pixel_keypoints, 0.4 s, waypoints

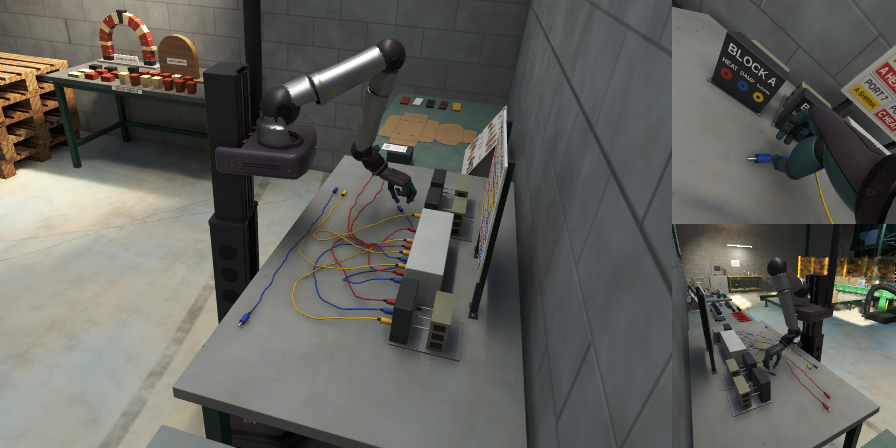R 240 -88 1756, 19 86 47, 95 -5 -31, 24, tips 15 28 124, 24 66 125, 6 66 125, -10 40 66, -21 39 60. Base. Camera 855, 5 -86 -51

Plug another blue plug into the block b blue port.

R568418500558464497572463509i500500500m500501500r500500499l501500499
